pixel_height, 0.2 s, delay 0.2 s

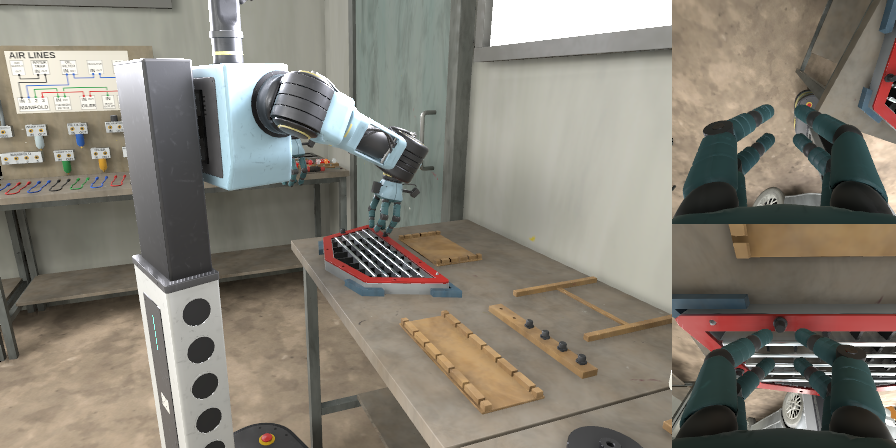R 119 401 1294, -24 97 -7, 31 1 -95, 22, tips 18 -19 131, 19 19 131, -19 19 131, -19 -19 131. L -144 304 1487, 0 100 0, 62 0 -79, 20, tips 19 18 131, 19 -18 131, -19 -18 131, -19 18 131. Base. Camera 467, -1 29 96, 100 2 0

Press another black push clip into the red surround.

R382228060500500500499t500500500i500500500m500500500r500500500 L292180163500500500501t500500500i500499500m500500500r500500500 B500500500
